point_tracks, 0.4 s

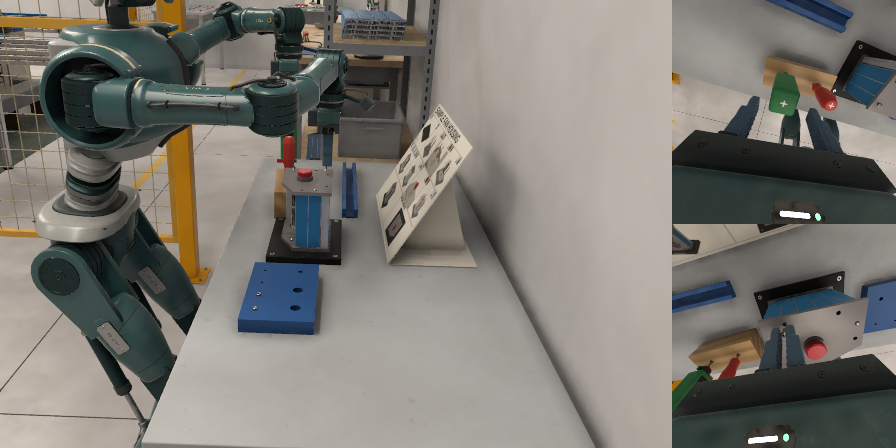R -19 -143 1384, -4 92 38, -1 38 -92, 8. L -120 -298 1574, -4 92 39, 7 39 -92, 66. Base. Camera 1390, 4 -92 -39
0: (328.3, 105.0, 1.338)
1: (326.5, 156.9, 1.397)
2: (326.3, 160.5, 1.371)
10: (288.0, 56.9, 1.527)
11: (287.8, 109.2, 1.534)
12: (287.6, 101.8, 1.613)
base: (0.000, 0.000, 0.000)

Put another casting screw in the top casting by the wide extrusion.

0: (329.2, 106.7, 1.338)
1: (327.6, 159.0, 1.393)
2: (327.4, 161.6, 1.375)
10: (288.1, 56.9, 1.528)
11: (287.8, 109.2, 1.535)
12: (287.7, 101.9, 1.614)
